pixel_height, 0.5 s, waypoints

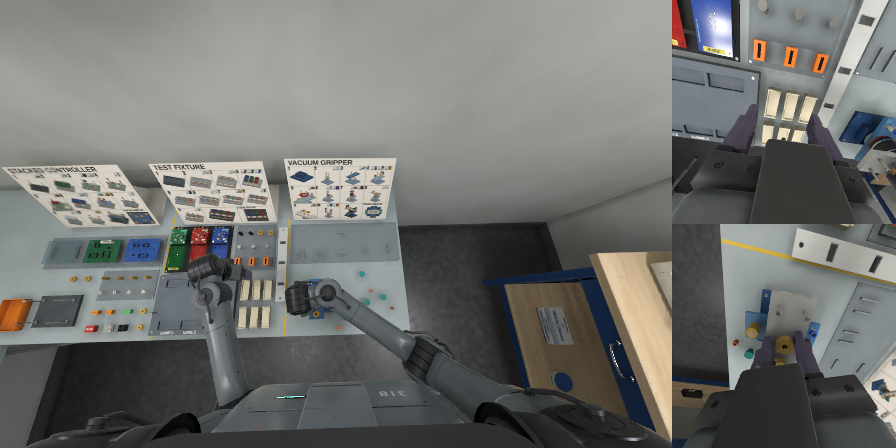R -99 836 -3, 0 100 0, -40 0 92, 31. L -353 826 76, 0 100 0, 100 0 3, 71. Base. Camera 981, 0 95 31, 100 0 0

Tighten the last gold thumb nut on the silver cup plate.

R307298145500384499500 L237275155 B500500500
